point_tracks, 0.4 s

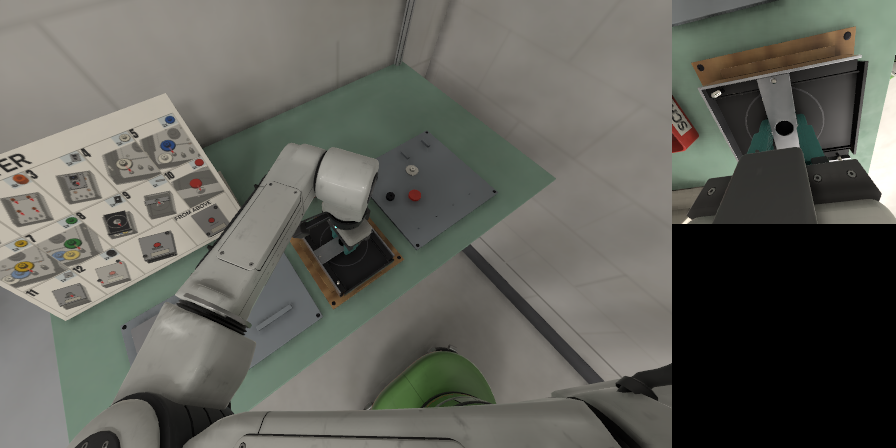R 18 37 542, 0 44 90, 56 75 -36, 36. Base. Head -34 64. Camera 543, 0 -44 -90
0: (345.2, 214.1, 0.435)
1: (336.1, 230.0, 0.553)
2: (350.3, 249.2, 0.532)
base: (0.000, 0.000, 0.000)
head: (-0.602, 1.119)

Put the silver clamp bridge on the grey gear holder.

0: (345.2, 213.7, 0.432)
1: (337.0, 231.0, 0.548)
2: (349.2, 247.5, 0.531)
